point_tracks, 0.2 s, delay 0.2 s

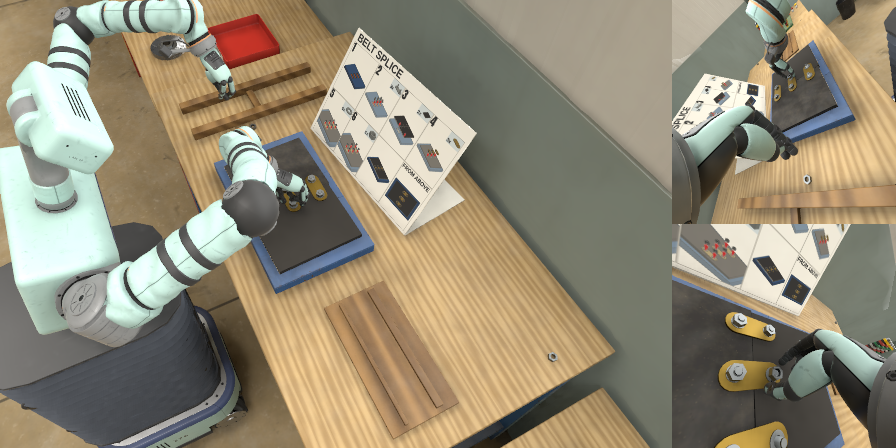R -101 -53 1205, 0 56 83, 98 17 -11, 19, tips 13 17 105, 13 61 105, 5 37 62. L -279 -315 1271, -2 55 83, -78 -53 34, 0, tips 11 -49 99, 17 -33 102, 4 -37 102. Base. Camera 1887, 0 -55 -83
0: (288.3, 167.1, 1.106)
1: (283.9, 198.9, 1.207)
2: (300.0, 201.7, 1.203)
3: (0.013, 0.017, 0.105)
4: (0.013, 0.061, 0.105)
5: (0.005, 0.037, 0.062)
10: (213.9, 56.1, 1.171)
11: (219.8, 94.2, 1.274)
12: (225.5, 97.8, 1.267)
13: (0.011, -0.049, 0.099)
14: (0.017, -0.033, 0.102)
15: (0.004, -0.037, 0.102)
base: (0.000, 0.000, 0.000)

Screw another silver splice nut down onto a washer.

0: (288.7, 167.6, 1.105)
1: (285.1, 204.2, 1.199)
2: (299.7, 197.1, 1.211)
3: (0.012, 0.017, 0.105)
4: (0.013, 0.060, 0.105)
10: (213.9, 56.3, 1.170)
11: (219.9, 94.4, 1.273)
12: (225.6, 98.0, 1.266)
13: (0.014, -0.049, 0.098)
14: (0.016, -0.031, 0.101)
